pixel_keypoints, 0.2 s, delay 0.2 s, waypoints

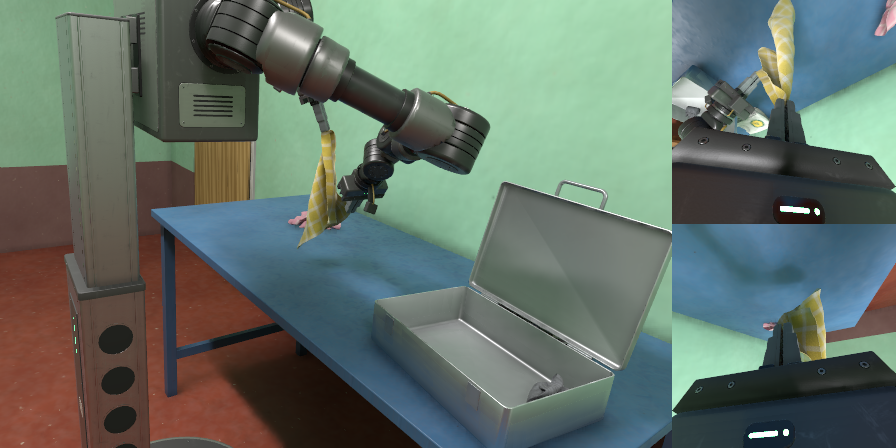R 38 -42 1324, -28 50 82, -92 10 -38, 2. L -30 -257 1343, 29 91 28, 28 -37 89, 2. Base. Camera 541, 8 -95 -29

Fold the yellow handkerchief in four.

R531428490518472487514473489 L474290499488356502484359497 B500500500
